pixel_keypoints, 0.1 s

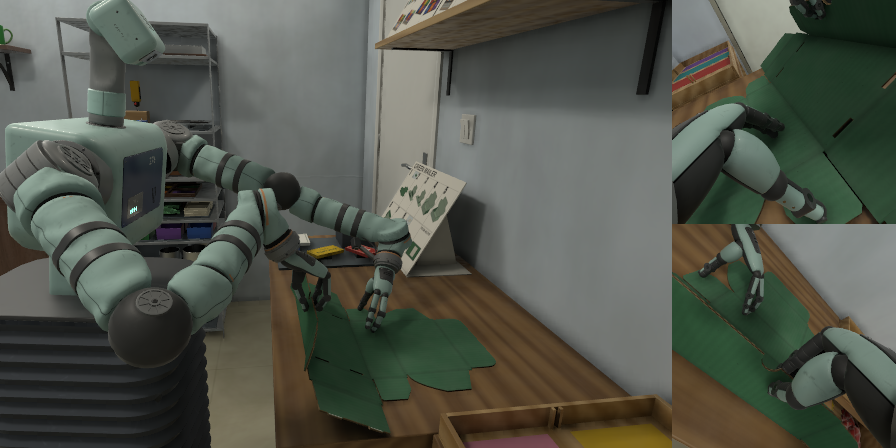R -48 150 837, -7 96 26, 100 4 9, 0, tips 11 33 103, 16 43 106, 4 45 105. L 65 201 1002, -42 90 13, -16 -22 96, 81, tips 13 10 103, 18 -88 105, 4 -89 106. Camera 1276, 2 -96 -27

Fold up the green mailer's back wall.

R489518500475610499488612500t504519492i500487494m500495498 L552568499523625502533655503t500500500i500498500m492498500
